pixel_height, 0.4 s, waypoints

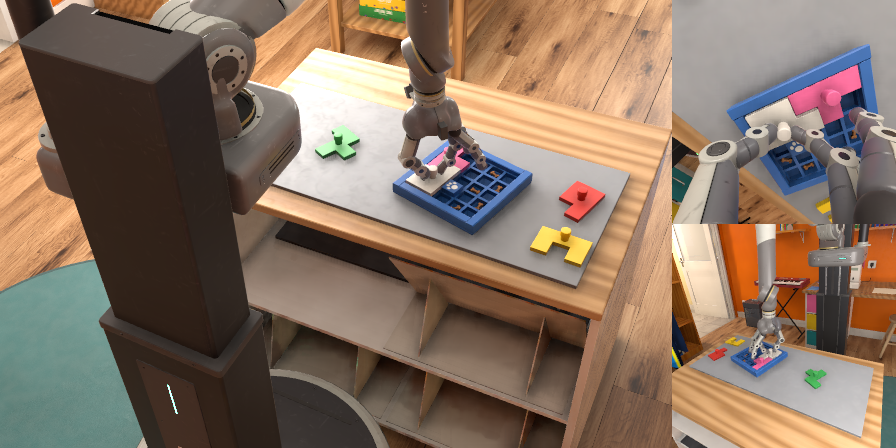R 132 1101 1321, 5 100 2, 94 -6 33, 13, tips 0 -20 175, 30 94 176, 0 17 177, -30 96 176. Camera 1170, -4 69 73, 100 6 0

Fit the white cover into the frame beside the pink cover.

R431168066500500500487t500513495i500500500m500479491r500499500
